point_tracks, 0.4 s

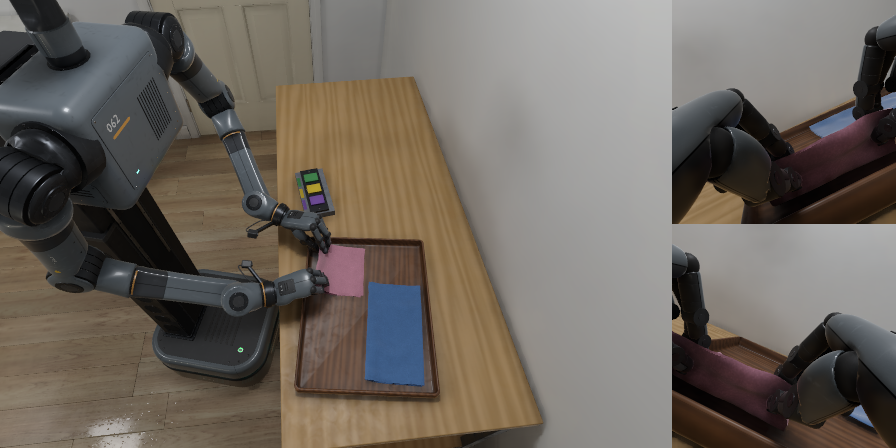R -39 148 1007, 59 14 79, 77 -38 -51, 0, tips 17 36 124, 24 52 125, 6 49 125, -14 43 56. L -36 67 1068, 57 75 35, -76 31 57, 0, tips 17 -35 124, 24 -52 125, 6 -49 126, -14 -42 56. Base. Camera 953, -1 -59 -81
0: (288.3, 278.3, 0.912)
1: (317.2, 280.9, 1.012)
2: (322.9, 278.5, 1.001)
3: (0.017, 0.036, 0.124)
4: (0.024, 0.052, 0.125)
5: (0.006, 0.049, 0.125)
6: (-0.014, 0.043, 0.056)
10: (296.0, 214.5, 1.025)
11: (319.3, 248.1, 1.073)
12: (324.7, 246.1, 1.062)
13: (0.017, -0.035, 0.124)
14: (0.024, -0.052, 0.125)
15: (0.006, -0.049, 0.126)
16: (-0.014, -0.042, 0.056)
base: (0.000, 0.000, 0.000)

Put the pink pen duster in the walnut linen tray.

0: (285.0, 278.6, 0.913)
1: (314.6, 281.0, 1.013)
2: (320.3, 278.6, 1.002)
3: (0.022, 0.070, 0.109)
4: (0.023, 0.034, 0.117)
5: (0.006, 0.032, 0.115)
6: (-0.013, 0.043, 0.056)
10: (293.3, 214.8, 1.027)
11: (316.9, 248.3, 1.074)
12: (322.2, 246.3, 1.063)
13: (0.021, -0.069, 0.109)
14: (0.022, -0.032, 0.116)
15: (0.006, -0.032, 0.115)
16: (-0.013, -0.043, 0.056)
